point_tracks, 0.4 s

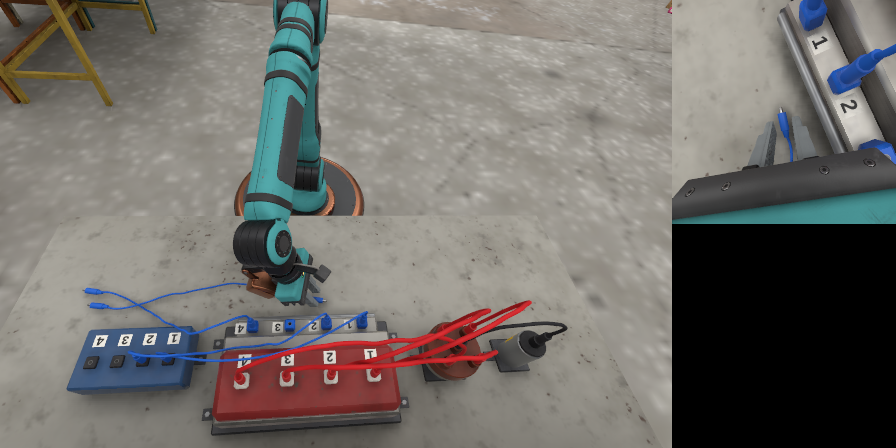R -52 166 730, 35 59 73, -12 80 -59, 24. Base. Camera 720, 8 -59 -81
0: (288.8, 269.9, 0.643)
1: (314.0, 286.2, 0.743)
2: (311.0, 303.8, 0.718)
base: (0.000, 0.000, 0.000)

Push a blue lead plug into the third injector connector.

0: (290.6, 272.2, 0.655)
1: (315.2, 288.4, 0.755)
2: (312.1, 305.7, 0.729)
